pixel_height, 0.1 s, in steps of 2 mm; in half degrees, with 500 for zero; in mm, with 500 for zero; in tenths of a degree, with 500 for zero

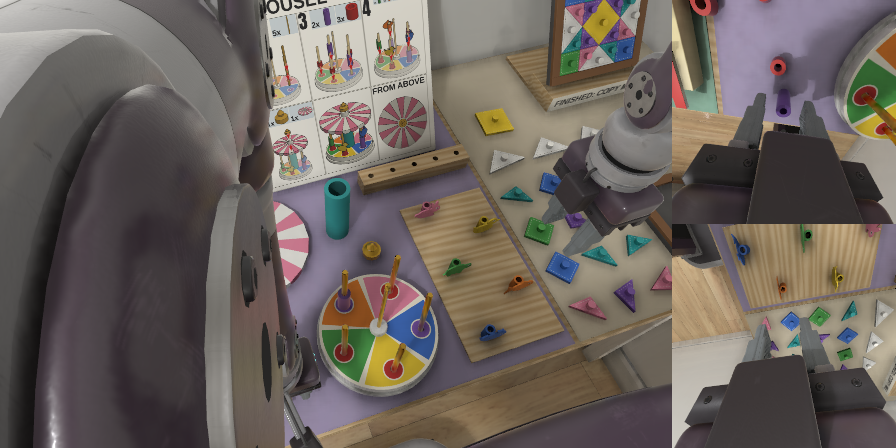R 283 498 292, 0 100 0, -32 0 95, 38. L -71 625 124, 0 100 0, 95 0 31, 44. Base. Camera 1469, 0 86 52, 100 0 0

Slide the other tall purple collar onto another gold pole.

R566229486 L282393423500500500460 B500500500
